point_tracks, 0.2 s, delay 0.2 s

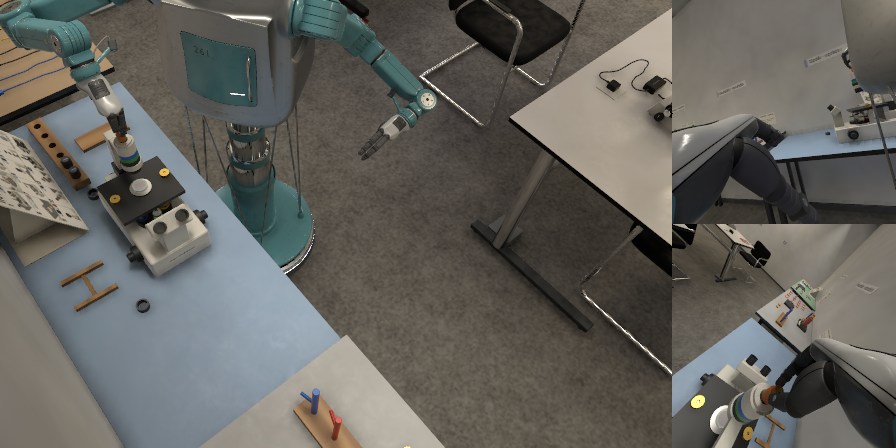R -515 -225 1392, -5 57 82, 57 69 -45, 3, tips 16 34 124, 17 59 125, 6 45 63. L 89 -222 1727, -72 58 38, 19 -36 91, 96, tips 15 12 123, 21 -106 124, 4 -106 125. Base. Camera 1471, 6 -54 -84
0: (104.2, 90.0, 1.294)
1: (116.1, 125.3, 1.398)
2: (120.1, 131.3, 1.387)
3: (0.016, 0.034, 0.124)
4: (0.017, 0.059, 0.125)
5: (0.006, 0.045, 0.063)
10: (396.2, 121.3, 1.682)
11: (367.8, 142.8, 1.780)
12: (362.2, 152.6, 1.674)
13: (0.015, 0.012, 0.123)
14: (0.021, -0.106, 0.124)
15: (0.004, -0.106, 0.125)
base: (0.000, 0.000, 0.000)

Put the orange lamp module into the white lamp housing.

0: (105.0, 93.3, 1.301)
1: (117.2, 128.7, 1.404)
2: (120.7, 133.8, 1.395)
3: (0.017, 0.046, 0.120)
4: (0.018, 0.047, 0.121)
10: (396.2, 121.4, 1.682)
11: (367.9, 142.9, 1.780)
12: (362.3, 152.7, 1.674)
